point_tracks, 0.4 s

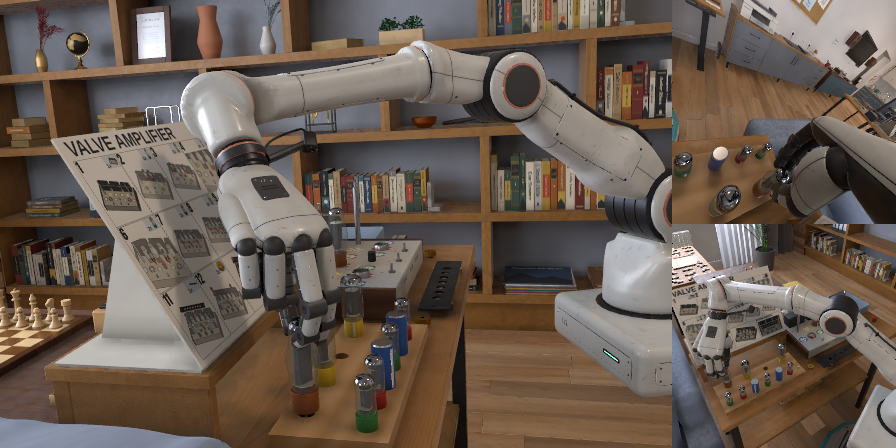R -42 119 783, 6 98 20, 50 15 -85, 23, tips 21 44 176, 34 88 178, 9 88 178, -14 58 85, -30 58 77. Base. Camera 1178, -6 -98 -20
0: (291.7, 224.8, 0.759)
1: (291.0, 319.5, 0.801)
2: (307.6, 329.4, 0.765)
3: (0.021, 0.044, 0.176)
4: (0.034, 0.088, 0.178)
5: (0.009, 0.088, 0.178)
6: (-0.014, 0.058, 0.085)
7: (-0.030, 0.058, 0.077)
base: (0.000, 0.000, 0.000)

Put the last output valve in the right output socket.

0: (288.3, 184.1, 0.749)
1: (290.6, 283.5, 0.785)
2: (301.5, 288.9, 0.761)
3: (0.024, 0.074, 0.166)
4: (0.031, 0.072, 0.173)
5: (0.008, 0.076, 0.173)
6: (-0.014, 0.059, 0.080)
7: (-0.030, 0.059, 0.073)
